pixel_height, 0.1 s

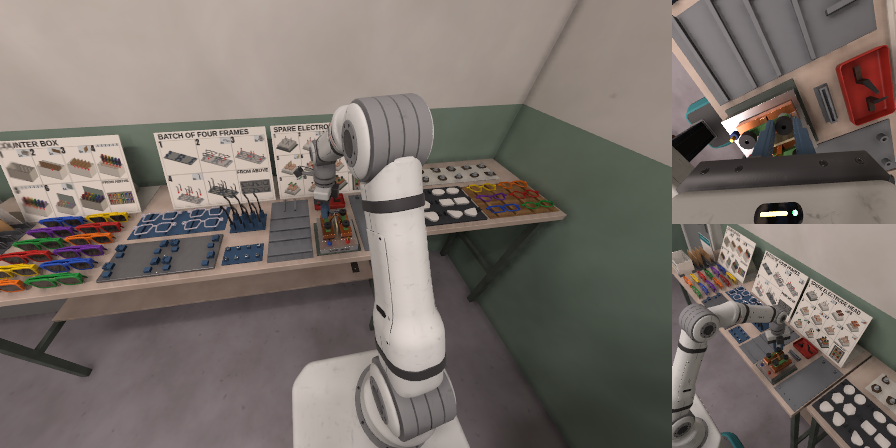R -36 524 595, -1 100 -1, 19 1 98, 25. Base. Camera 616, 0 70 71, 100 0 0

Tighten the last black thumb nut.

R325211091500516499487
